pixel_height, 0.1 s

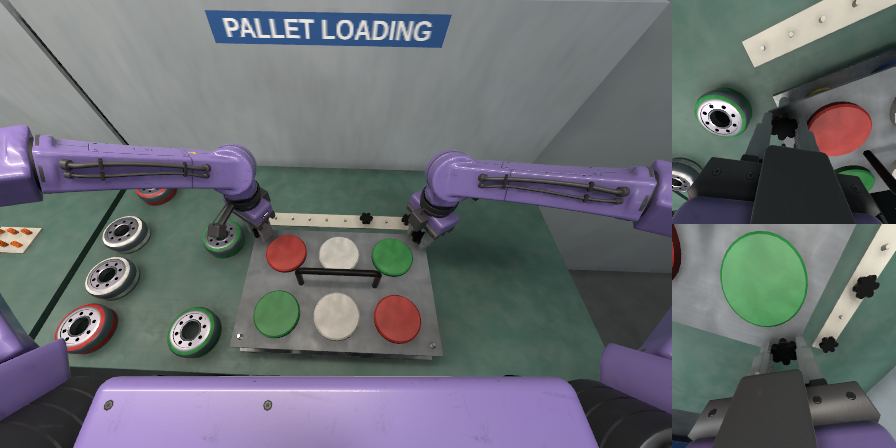R 200 540 312, 0 100 0, -48 0 88, 34. L -183 540 328, -1 100 0, 82 0 -57, 34. Base. Head 0 57. Camera 646, 0 84 54, 100 0 0

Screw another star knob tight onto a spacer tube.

R419236105501571500487 L260229106499573500487 B500500500
